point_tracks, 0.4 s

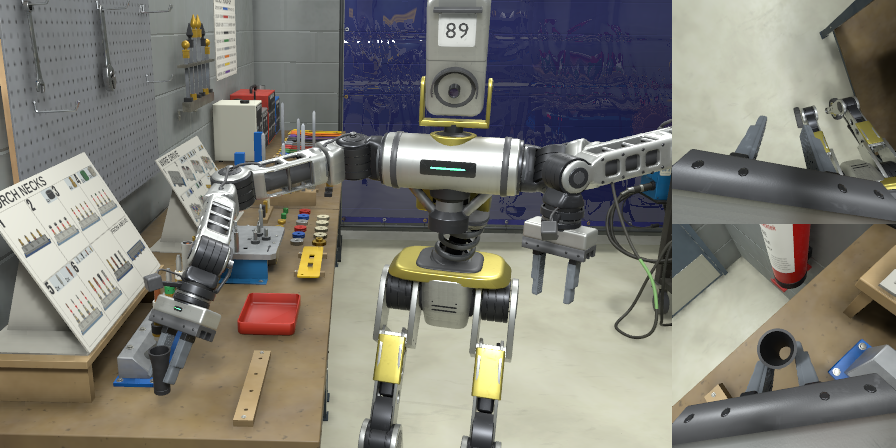R -286 247 1086, -32 92 -22, -84 -17 52, 26. L 376 117 1136, -1 96 29, -72 -21 66, 47. Base. Camera 618, 1 -96 -29
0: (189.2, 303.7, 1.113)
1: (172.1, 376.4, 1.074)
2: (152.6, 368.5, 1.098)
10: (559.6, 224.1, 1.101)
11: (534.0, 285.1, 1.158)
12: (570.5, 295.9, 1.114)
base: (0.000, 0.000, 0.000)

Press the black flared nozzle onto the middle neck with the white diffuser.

0: (195.2, 287.3, 1.119)
1: (173.9, 357.6, 1.084)
2: (159.8, 351.3, 1.105)
10: (559.7, 224.0, 1.101)
11: (534.2, 285.0, 1.158)
12: (570.6, 295.7, 1.114)
